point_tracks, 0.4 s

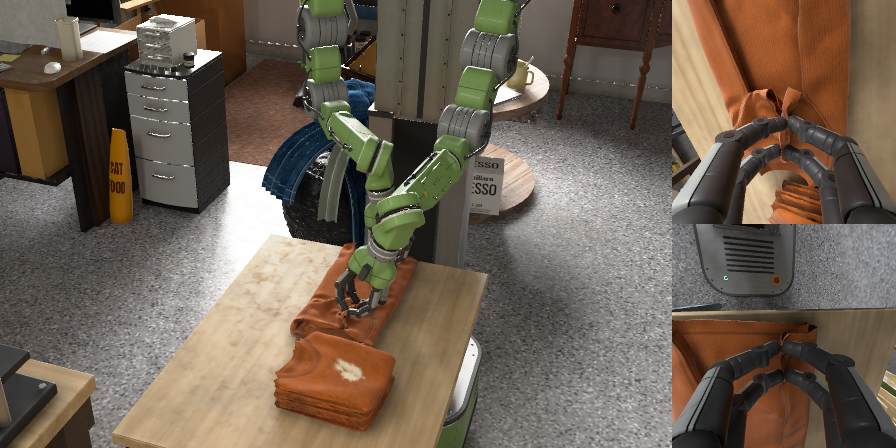R 133 77 1842, 20 88 43, 93 -4 -36, 0, tips 18 -9 144, 18 5 142, -18 8 143, -18 -7 143. L 36 168 1654, -34 75 57, 78 57 -27, 0, tips 19 10 145, 18 -4 142, -18 -9 145, -18 6 144. Base. Camera 1024, 1 -86 -50
0: (384.1, 210.0, 1.791)
1: (388.9, 256.7, 1.846)
2: (397.3, 256.6, 1.839)
3: (0.018, -0.009, 0.144)
4: (0.018, 0.005, 0.142)
5: (-0.018, 0.008, 0.143)
6: (-0.018, -0.007, 0.143)
10: (374.1, 262.8, 1.585)
11: (356.3, 307.6, 1.651)
12: (348.7, 301.8, 1.656)
13: (0.019, 0.010, 0.145)
14: (0.018, -0.004, 0.142)
15: (-0.018, -0.009, 0.145)
16: (-0.018, 0.006, 0.144)
base: (0.000, 0.000, 0.000)

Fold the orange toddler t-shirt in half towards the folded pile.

0: (383.0, 212.3, 1.796)
1: (388.1, 258.9, 1.850)
2: (396.5, 258.7, 1.843)
3: (0.018, 0.011, 0.133)
4: (0.018, -0.021, 0.126)
5: (-0.018, -0.021, 0.125)
6: (-0.018, 0.022, 0.125)
10: (372.8, 266.7, 1.590)
11: (355.6, 311.6, 1.656)
12: (348.0, 305.8, 1.661)
13: (0.019, -0.013, 0.132)
14: (0.018, 0.022, 0.126)
15: (-0.018, 0.023, 0.125)
16: (-0.018, -0.024, 0.125)
